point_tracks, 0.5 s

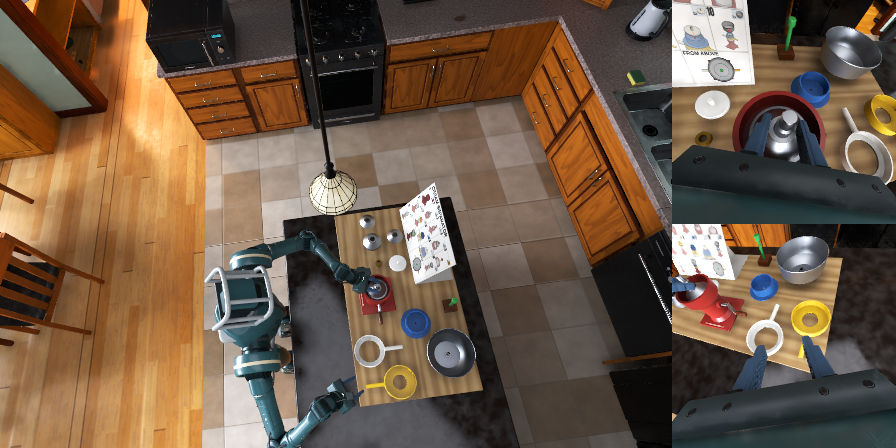R 81 640 1553, 64 -9 77, 55 75 -36, 49. L 188 289 1801, 77 39 50, -21 90 -38, 35. Base. Camera 2900, -7 -40 -91
0: (336.2, 398.0, 1.461)
1: (350.5, 377.0, 1.565)
2: (360.4, 392.8, 1.540)
10: (356.4, 277.6, 1.741)
11: (374.9, 291.7, 1.790)
12: (376.9, 280.1, 1.812)
base: (0.000, 0.000, 0.000)

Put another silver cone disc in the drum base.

0: (336.3, 398.0, 1.461)
1: (350.6, 376.9, 1.565)
2: (360.5, 392.8, 1.540)
10: (356.4, 277.7, 1.743)
11: (374.6, 293.5, 1.789)
12: (377.2, 278.6, 1.816)
